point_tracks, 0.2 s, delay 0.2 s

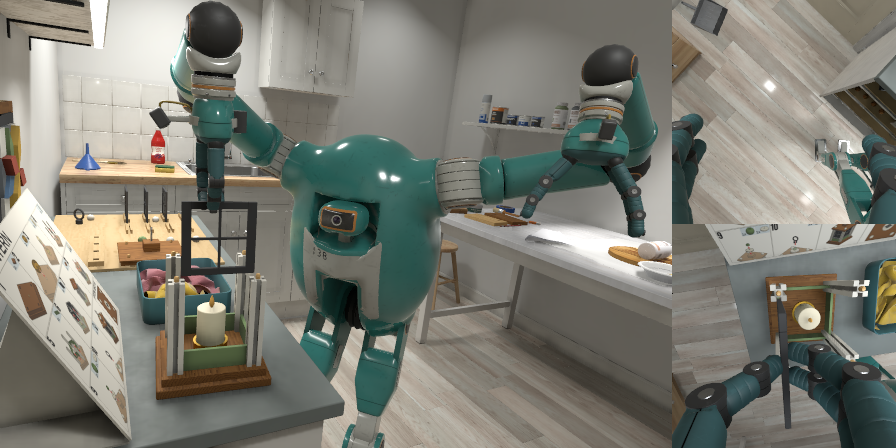R -183 -35 674, -9 95 29, -36 -30 88, 0, tips 0 -8 145, 12 9 147, -12 9 147. L 370 -10 687, -21 98 -5, -91 -18 36, 126, tips 0 75 145, 12 -74 147, -12 -74 147. Base. Camera 451, 10 -97 -23
0: (212.4, 116.9, 0.639)
1: (212.4, 201.2, 0.665)
2: (210.8, 197.7, 0.683)
3: (0.000, -0.008, 0.145)
4: (0.012, 0.009, 0.147)
5: (-0.012, 0.009, 0.147)
10: (594.4, 140.0, 0.693)
11: (528.0, 208.4, 0.713)
12: (635.2, 225.6, 0.661)
13: (0.000, 0.075, 0.145)
14: (0.012, -0.074, 0.147)
15: (-0.012, -0.074, 0.147)
base: (0.000, 0.000, 0.000)

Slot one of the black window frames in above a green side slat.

0: (208.0, 123.9, 0.639)
1: (210.7, 207.7, 0.667)
2: (209.2, 204.1, 0.684)
3: (0.000, 0.012, 0.134)
4: (0.012, -0.007, 0.138)
5: (-0.012, -0.008, 0.138)
10: (594.3, 140.0, 0.693)
11: (527.9, 208.4, 0.713)
12: (635.1, 225.6, 0.661)
